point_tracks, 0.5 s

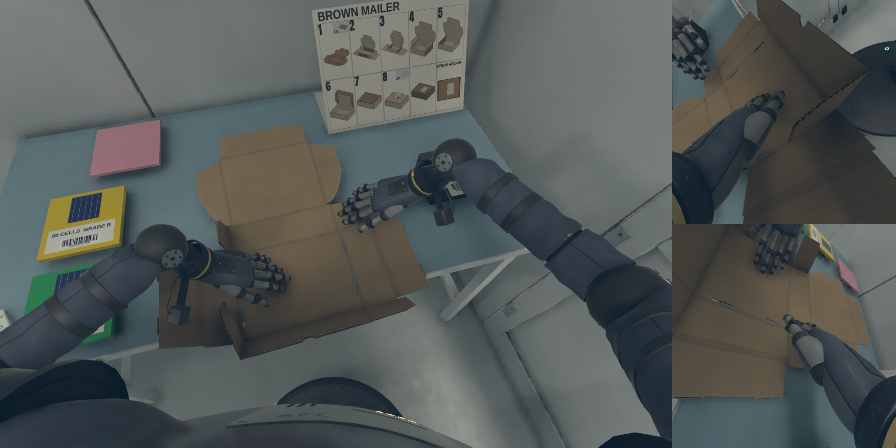R 117 -2 743, 10 50 86, -99 -3 13, 28, tips 56 104 74, 27 141 100, 4 153 102, -18 145 97, -40 122 85. L -213 148 688, -25 55 80, -94 7 -35, 32, tips 56 -104 74, 27 -144 96, 5 -159 95, -18 -146 97, -39 -123 85. Base. Head 7 58. Camera 1475, 0 -53 -85
0: (389.6, 190.6, 0.641)
1: (398.0, 222.4, 0.740)
2: (376.4, 221.8, 0.747)
3: (0.056, 0.104, 0.074)
4: (0.027, 0.141, 0.100)
5: (0.004, 0.153, 0.102)
6: (-0.018, 0.145, 0.097)
7: (-0.040, 0.122, 0.085)
10: (233.1, 268.9, 0.592)
11: (219.3, 296.1, 0.678)
12: (245.6, 292.4, 0.697)
13: (0.056, -0.104, 0.074)
14: (0.027, -0.144, 0.096)
15: (0.005, -0.159, 0.095)
16: (-0.018, -0.146, 0.097)
17: (-0.039, -0.123, 0.085)
base: (0.000, 0.000, 0.000)
head: (0.119, 1.019)

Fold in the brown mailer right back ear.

0: (390.3, 179.5, 0.700)
1: (387.8, 212.7, 0.802)
2: (369.3, 205.3, 0.807)
3: (0.056, 0.103, 0.074)
4: (0.026, 0.144, 0.096)
5: (0.005, 0.154, 0.102)
10: (237.3, 270.4, 0.602)
11: (223.0, 297.5, 0.687)
12: (240.8, 295.5, 0.701)
13: (0.056, -0.103, 0.075)
14: (0.027, -0.141, 0.099)
15: (0.002, -0.146, 0.110)
16: (-0.018, -0.145, 0.098)
17: (-0.040, -0.123, 0.084)
